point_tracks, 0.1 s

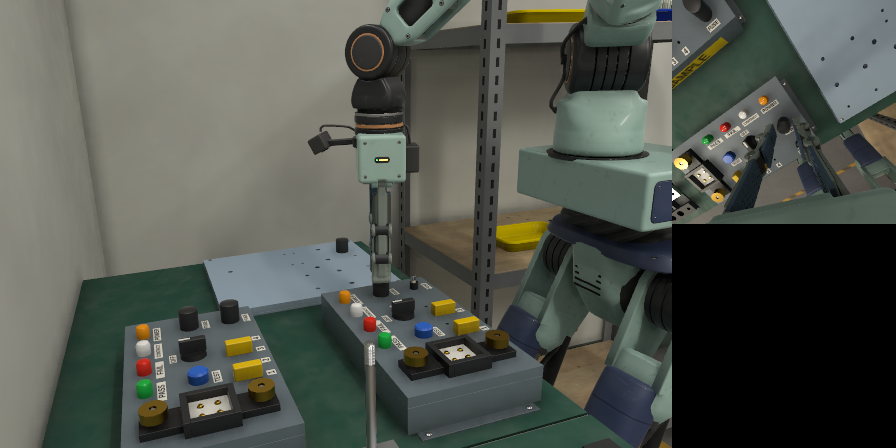R 62 53 780, 3 96 28, 0 -28 96, 31. Base. Camera 348, -3 -96 -28
0: (378.5, 176.7, 0.747)
1: (380.6, 267.6, 0.756)
2: (377.8, 255.1, 0.804)
base: (0.000, 0.000, 0.000)

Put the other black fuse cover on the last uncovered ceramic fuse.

0: (375.7, 160.0, 0.756)
1: (380.5, 249.9, 0.765)
2: (372.6, 238.9, 0.813)
